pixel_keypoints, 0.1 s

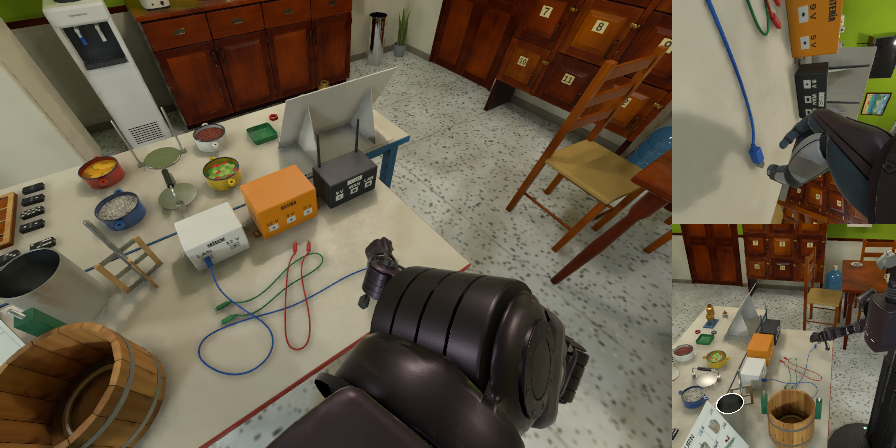R 134 92 746, 58 23 78, -48 -68 56, 15, tips 13 20 104, 13 59 106, 6 37 62, -9 34 56, -18 33 50. Base. Head -52 51. Camera 687, 0 -63 -78

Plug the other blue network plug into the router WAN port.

R528540507555561504546543509t500500500i500500500m500500500r500500500l500500500 B500500500 E500500
